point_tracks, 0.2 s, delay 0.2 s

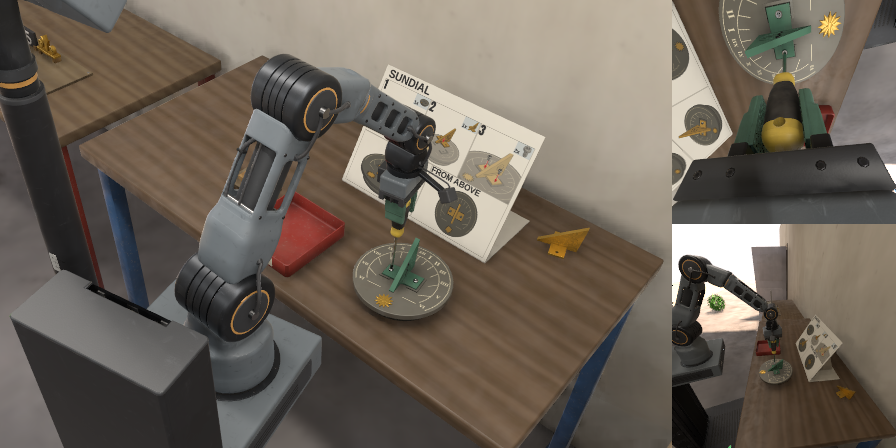R 124 -28 1416, -3 74 67, -52 56 -64, 31. Base. Camera 1982, 3 -74 -67
0: (404.8, 159.0, 1.335)
1: (405.3, 201.2, 1.432)
2: (392.8, 215.9, 1.399)
base: (0.000, 0.000, 0.000)

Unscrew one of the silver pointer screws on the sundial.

0: (404.5, 158.6, 1.341)
1: (396.1, 204.8, 1.428)
2: (401.1, 211.3, 1.414)
